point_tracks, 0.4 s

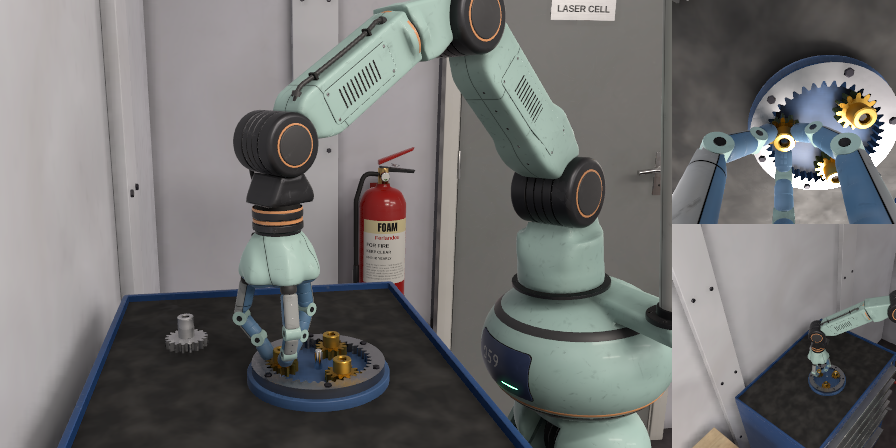R -66 153 806, 1 97 22, 99 3 -17, 17, tips 0 -16 146, 15 8 147, -14 8 146. Base. Camera 364, 0 -98 -22
0: (277.8, 253.5, 0.779)
1: (265.8, 347.4, 0.809)
2: (295.3, 349.3, 0.803)
3: (0.000, -0.016, 0.146)
4: (0.015, 0.008, 0.147)
5: (-0.014, 0.008, 0.146)
base: (0.000, 0.000, 0.000)

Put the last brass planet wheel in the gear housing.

0: (258.8, 223.4, 0.790)
1: (243.5, 317.1, 0.821)
2: (280.8, 319.2, 0.813)
3: (0.000, -0.024, 0.146)
4: (0.022, 0.012, 0.147)
5: (-0.021, 0.011, 0.146)
